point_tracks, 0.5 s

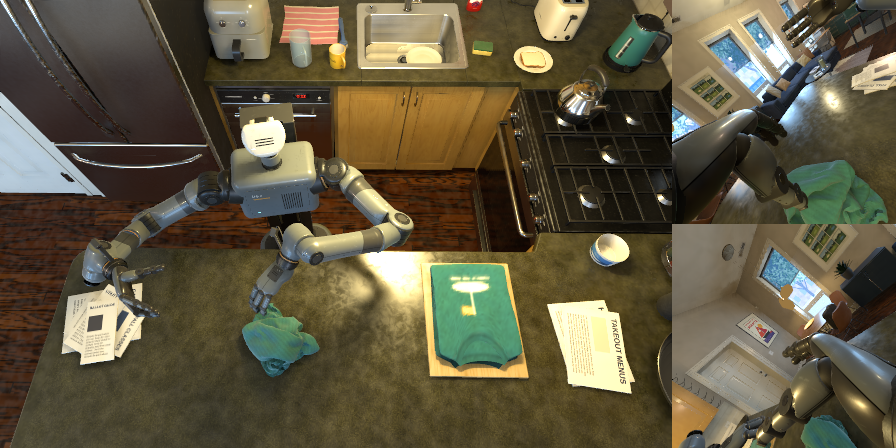R -483 173 1083, 100 -1 -5, -2 89 -46, 96, tips 17 -13 122, 29 106 123, 6 107 125, -18 107 121. L -206 213 1212, -14 64 76, 60 -55 58, 82, tips 17 3 124, 28 -97 125, 6 -94 126, -17 -93 123. Base. Camera 1459, -1 -46 -89
0: (110.8, 287.5, 1.089)
1: (159.1, 267.3, 1.110)
2: (149.4, 309.1, 1.057)
3: (0.017, -0.013, 0.122)
4: (0.029, 0.106, 0.123)
5: (0.006, 0.107, 0.125)
6: (-0.018, 0.107, 0.121)
10: (266.7, 272.5, 1.121)
11: (277.7, 283.4, 1.242)
12: (253.8, 305.8, 1.183)
13: (0.017, 0.003, 0.124)
14: (0.028, -0.097, 0.125)
15: (0.006, -0.094, 0.126)
16: (-0.017, -0.093, 0.123)
base: (0.000, 0.000, 0.000)

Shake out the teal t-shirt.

0: (110.8, 287.6, 1.089)
1: (159.2, 267.4, 1.110)
2: (149.4, 309.1, 1.057)
10: (257.2, 281.1, 1.204)
11: (274.2, 285.2, 1.328)
12: (248.3, 307.5, 1.284)
13: (0.017, 0.006, 0.123)
14: (0.029, -0.099, 0.125)
15: (0.006, -0.099, 0.124)
16: (-0.017, -0.099, 0.121)
